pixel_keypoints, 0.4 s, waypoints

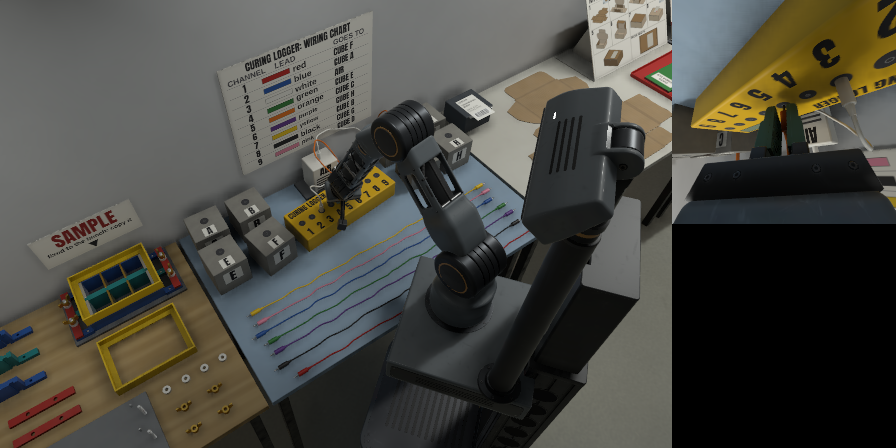R 15 -82 1532, -5 15 99, -99 14 -7, 11. Base. Camera 1242, -4 -62 -78

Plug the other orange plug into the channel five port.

R507444502507457501501459502 B500500500
